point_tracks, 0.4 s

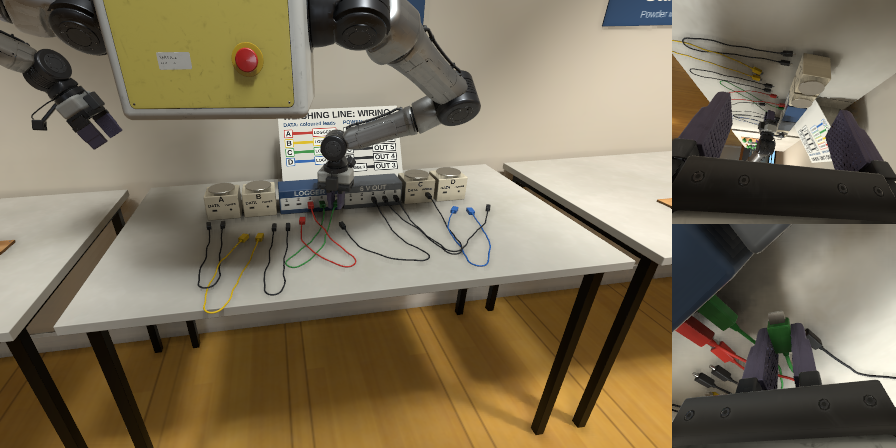R 1 -63 1127, 2 88 47, 96 12 -26, 17. L -571 -219 948, 48 74 47, -15 -46 87, 94. Base. Camera 1270, -2 -88 -47
0: (334.6, 162.8, 1.071)
1: (329.3, 201.1, 1.132)
2: (341.2, 202.4, 1.122)
10: (65.4, 91.0, 0.891)
11: (112.9, 129.0, 0.998)
12: (95.5, 141.0, 0.898)
base: (0.000, 0.000, 0.000)

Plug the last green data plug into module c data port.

0: (352.6, 148.9, 1.042)
1: (348.8, 189.4, 1.100)
2: (355.7, 189.8, 1.096)
10: (65.5, 91.0, 0.891)
11: (113.0, 129.0, 0.998)
12: (95.6, 141.0, 0.898)
base: (0.000, 0.000, 0.001)
